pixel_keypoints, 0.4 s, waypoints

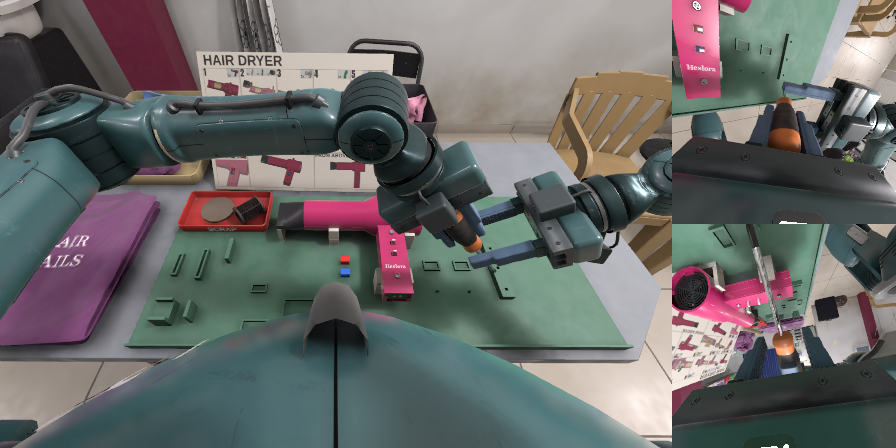R 191 25 394, -84 34 43, 0 79 -62, 50. L 167 10 375, 64 50 58, 77 -40 -50, 29. Base. Head 0 52. Camera 509, 0 -62 -78

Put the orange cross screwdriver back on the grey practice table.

R738480502632512472638538534 L581430500632506520616514481
